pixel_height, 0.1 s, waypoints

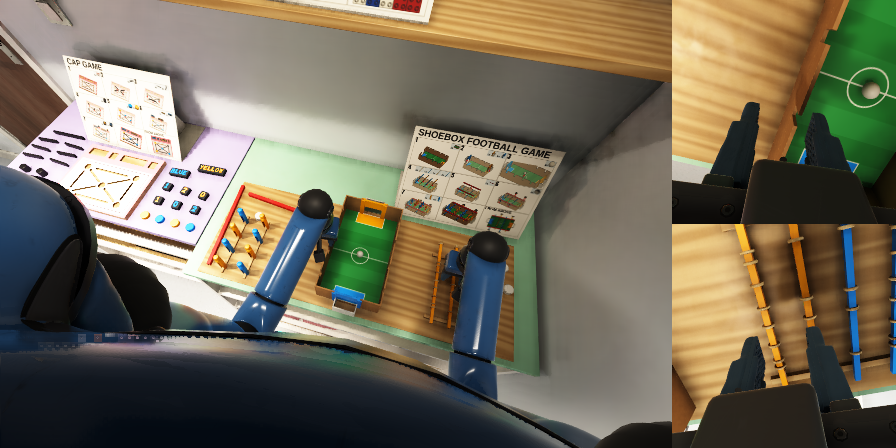R 323 800 268, 3 100 6, 95 -1 -31, 36. L -38 778 373, 3 99 12, 99 -1 -15, 40. Base. Camera 909, 0 88 48, 100 0 0

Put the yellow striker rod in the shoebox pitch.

R443275100494495503500 L290236145510487500500 B500501500
